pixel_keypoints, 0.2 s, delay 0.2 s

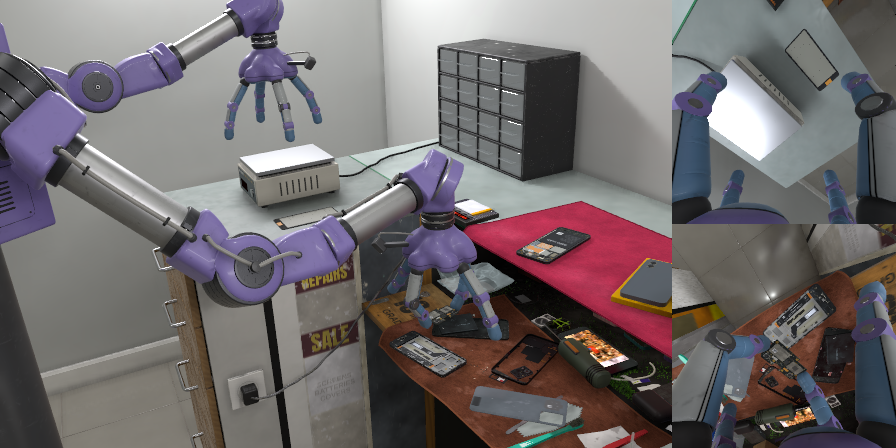R 200 167 1225, 9 92 37, 77 -30 56, 62, tips 0 -40 179, 130 0 170, 0 42 178, -127 0 171. L -147 -235 1521, 8 92 39, 40 33 -86, 195, tips 0 110 179, 110 0 179, 0 -110 179, -110 0 179. Camera 763, -8 -92 -39

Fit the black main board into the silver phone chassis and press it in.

R604562498594657503618636495t500504499i505500496m500494498r499500500 L432275500
